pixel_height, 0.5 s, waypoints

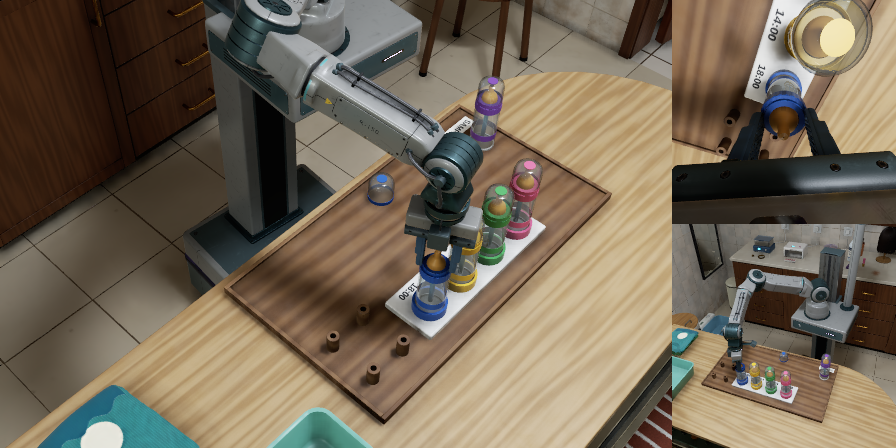R 177 1104 881, 0 100 0, 96 0 -28, 44. Base. Camera 1260, 1 76 65, 100 -1 0

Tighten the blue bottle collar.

R434265141500628500489 B500500500
